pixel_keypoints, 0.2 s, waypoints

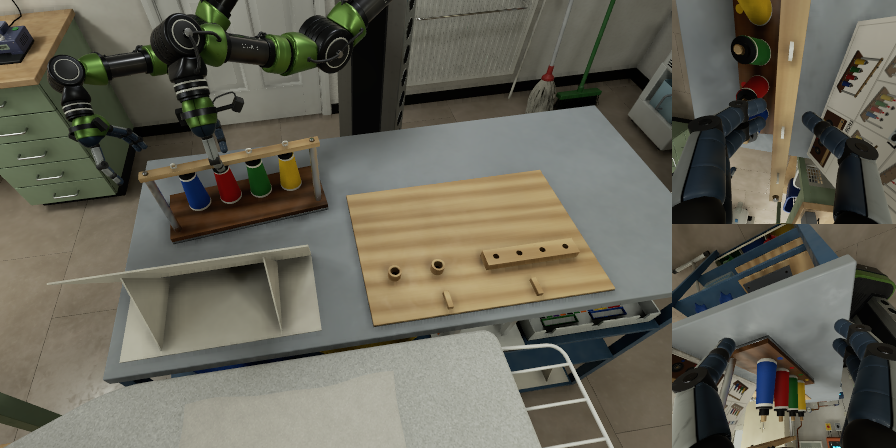R -543 -163 1046, 45 58 68, 13 -79 60, 110, tips 0 -65 146, 12 62 147, -12 63 147. L -251 -144 855, 7 58 82, 25 78 -57, 39, tips 0 29 145, 12 -27 146, -12 -28 147. Base. Camera 813, -4 -60 -80

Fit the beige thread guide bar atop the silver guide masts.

R254355500281435498305380502t500500500i500500500m500500500 L361320482382407481380375487t500504500i500495500m500496500 B500500500
